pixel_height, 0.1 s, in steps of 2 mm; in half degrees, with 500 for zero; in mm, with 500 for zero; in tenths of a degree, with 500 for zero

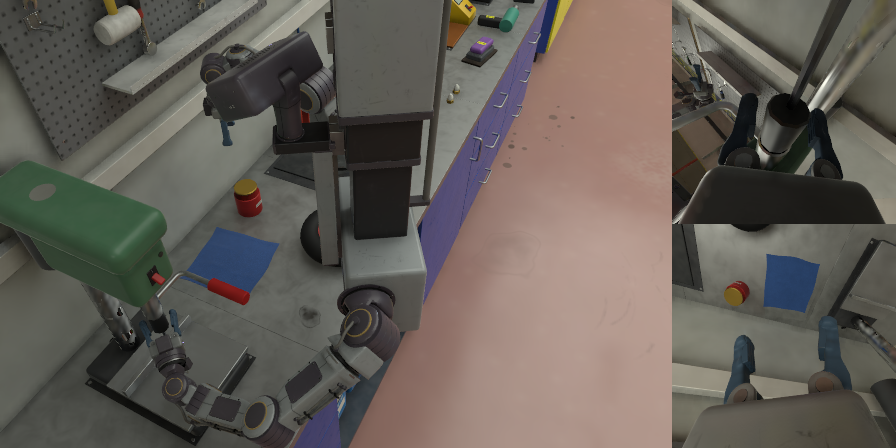R -313 837 1154, 0 100 0, 6 0 -100, 72. L -467 1075 736, -41 -21 89, -91 0 -42, 55. Base. Camera 2245, -3 72 69, 100 4 0

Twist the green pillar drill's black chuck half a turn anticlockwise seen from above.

R227131704 L158320585499500501460 B500500500
